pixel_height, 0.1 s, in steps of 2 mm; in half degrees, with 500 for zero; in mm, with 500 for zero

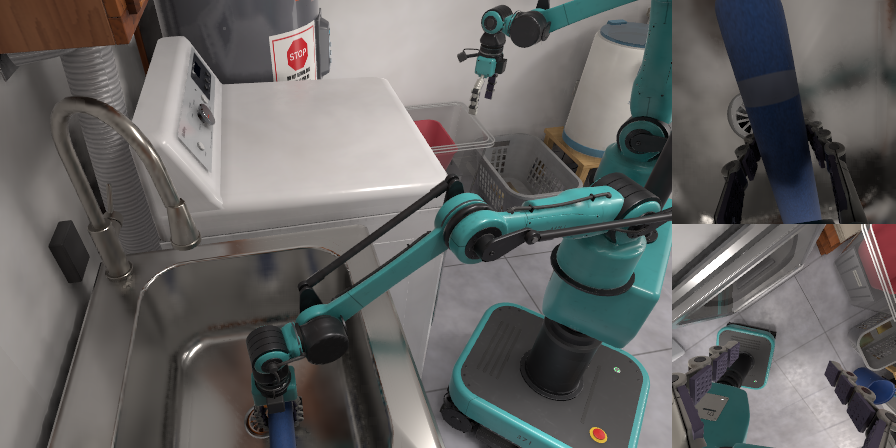R 434 673 1349, 0 100 0, 57 0 82, 116. L -134 965 497, 0 100 0, 99 0 16, 54. Camera 1631, -1 65 76, 100 2 0

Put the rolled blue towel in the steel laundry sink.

R480105479500500500500 L280421330500500500492
